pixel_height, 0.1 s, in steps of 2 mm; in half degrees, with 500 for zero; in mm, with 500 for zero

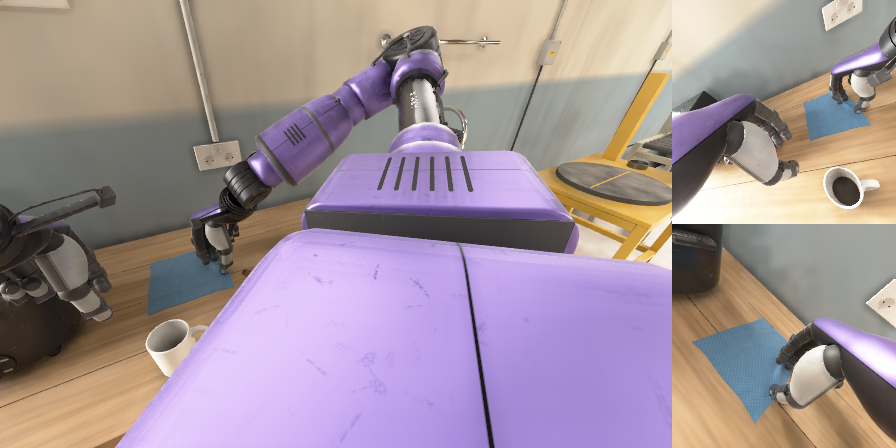R -358 576 641, -9 99 -7, -76 -2 64, 52, tips 26 44 218, 41 121 220, 11 122 219, -17 70 115, -37 68 104. L -454 421 360, 7 99 8, 70 1 -71, 52, tips 26 -43 217, 41 -121 220, 11 -121 219, -17 -70 115, -37 -68 104. Camera 1454, 1 56 83, 100 -1 0

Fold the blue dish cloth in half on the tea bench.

R219262437500493498501t499498500i500500500m500500500r500500500l501500500 L095298516500500500499t500500500i500500500m500500500r500500500l500500500
